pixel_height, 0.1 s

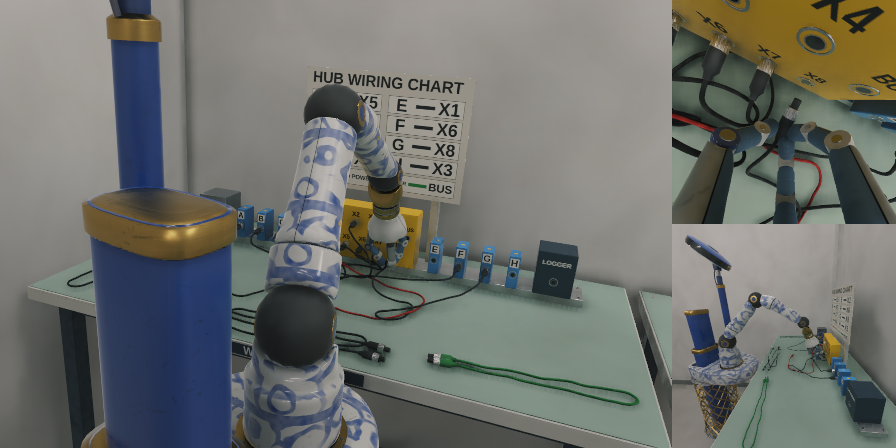R 155 490 1249, 14 93 34, 91 1 -42, 8, tips 0 -15 147, 7 9 144, -6 7 143. Base. Camera 545, 2 31 95, 100 -6 0

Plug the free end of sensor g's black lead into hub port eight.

R388260055501498500492t500513494i492491494m505494496 B500500500
